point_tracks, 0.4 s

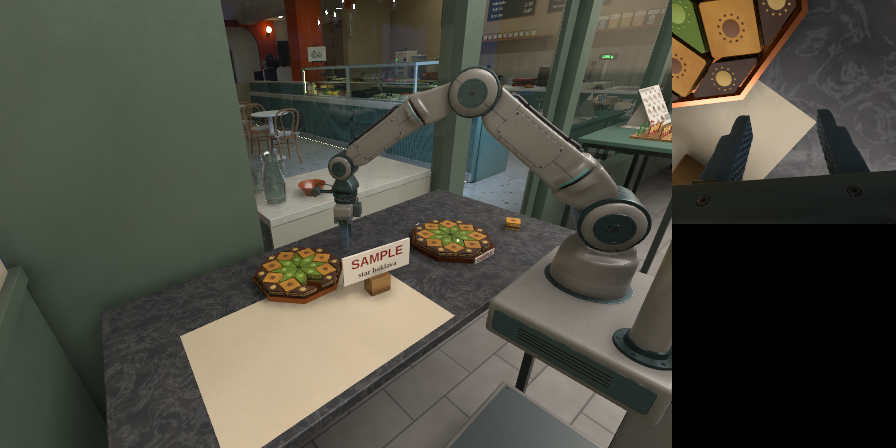R 33 41 981, 5 89 44, 21 -44 87, 51. Base. Camera 1415, -6 -90 -44
0: (344.4, 199.7, 0.927)
1: (343.6, 242.6, 0.950)
2: (348.0, 231.3, 1.011)
base: (0.000, 0.000, 0.000)

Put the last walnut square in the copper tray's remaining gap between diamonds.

0: (378.2, 191.6, 0.947)
1: (376.4, 234.3, 0.967)
2: (379.7, 222.7, 1.034)
